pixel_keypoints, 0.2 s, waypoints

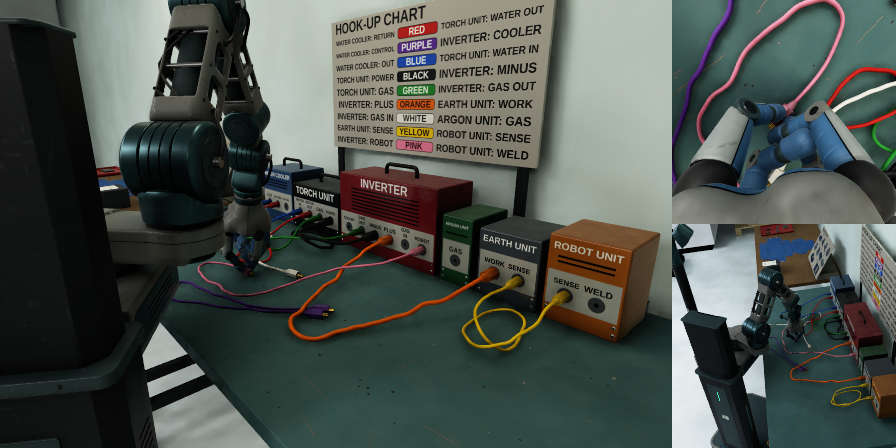R -206 92 996, -11 90 43, 75 -21 63, 3, tips 0 -10 157, -13 0 129, 0 12 157, 23 0 97. Base. Camera 391, -2 -96 -28

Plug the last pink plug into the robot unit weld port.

R411487499406558501413556497t500498501i500500500m500499500r501500502 B500500500
